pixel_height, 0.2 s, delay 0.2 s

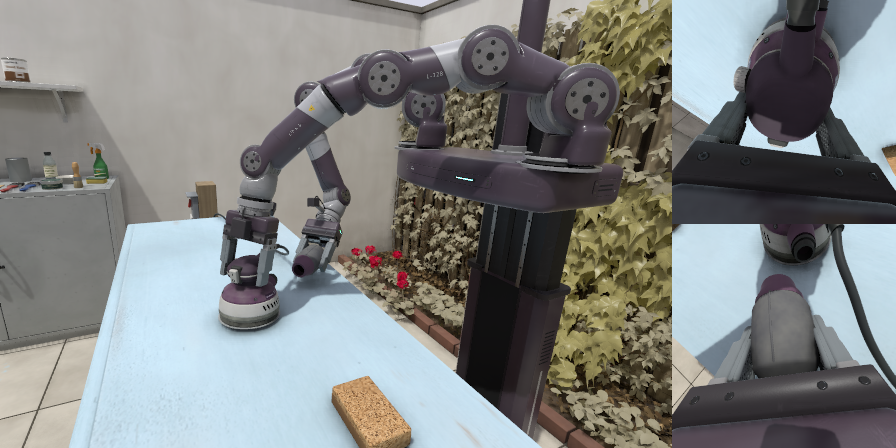R -55 350 847, -29 63 -72, -93 0 37, 61. L -175 300 662, -15 98 -16, 92 8 -38, 76. Camera 400, 1 28 96, 100 -3 0

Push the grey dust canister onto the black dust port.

R292266041499501501490 L246276092499500499490
